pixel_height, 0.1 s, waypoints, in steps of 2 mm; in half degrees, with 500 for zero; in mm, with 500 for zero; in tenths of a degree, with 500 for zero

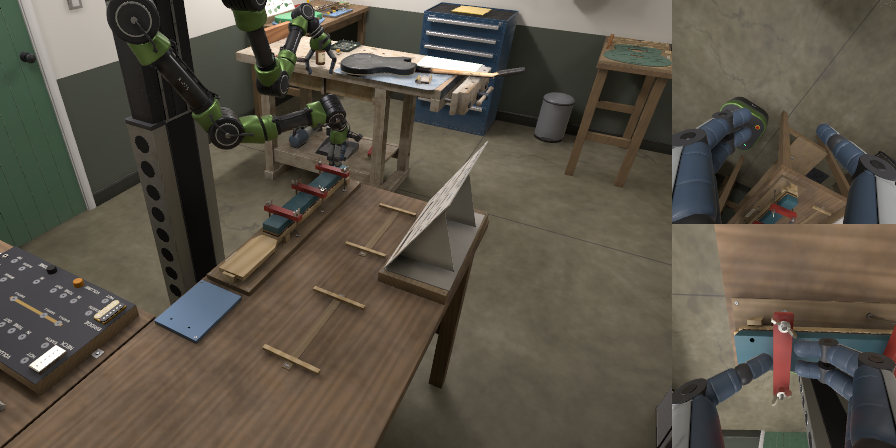R 25 800 1528, 0 100 -1, -36 0 -93, 20, tips 0 -19 129, 12 18 131, -12 18 131. L -55 640 2073, 0 100 0, 100 0 2, 71, tips 0 45 145, 12 -43 146, -12 -44 146. Base. Camera 1787, 1 57 82, 100 -2 0

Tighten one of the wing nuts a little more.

R328160494501460501499t500500500i500501500m500500500 L319069574500501500501t500501499i500500500m500500500 B500500500
